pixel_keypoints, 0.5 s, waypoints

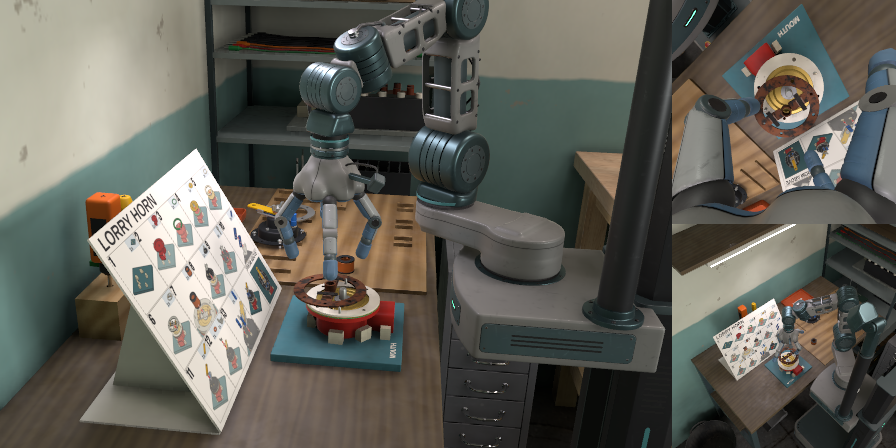R -13 40 1120, -2 93 36, -100 0 -4, 92, tips 0 -55 158, 123 0 138, 0 56 158, -123 0 138. Base. Camera 582, 2 -93 -36

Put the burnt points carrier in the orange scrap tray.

R495437495522544492465541499t500509500i500500499m500491500r500500499 B500500500
